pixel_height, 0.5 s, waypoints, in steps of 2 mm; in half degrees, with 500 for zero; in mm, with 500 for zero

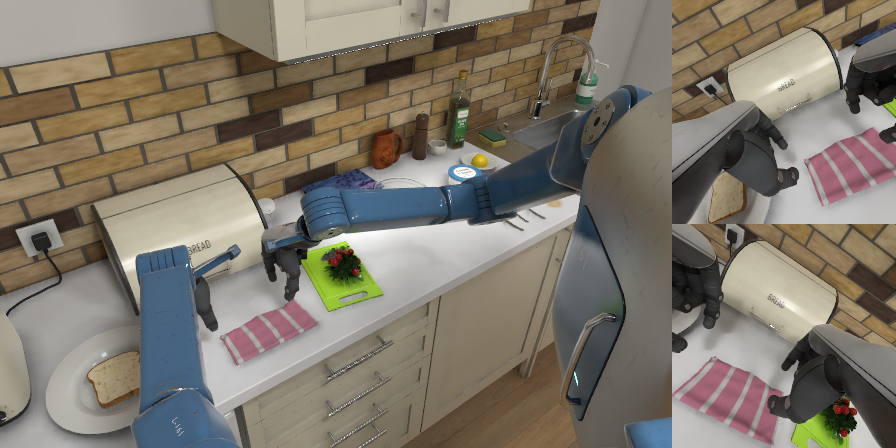R -139 762 846, -9 99 -7, -57 1 82, 34, tips 21 28 177, 21 105 178, 9 62 105, -14 57 94, -30 55 85. L -289 753 740, 19 97 11, 58 -3 -81, 23, tips 22 -35 177, 22 -98 178, 9 -62 105, -14 -57 94, -30 -56 85. Camera 1765, -1 58 82, 100 2 0

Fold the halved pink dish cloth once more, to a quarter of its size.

R279284503502499497499t500500499i500499500m500500500r500500500l500500500 L183328520502501500499t500500500i500500500m500500500l500501499
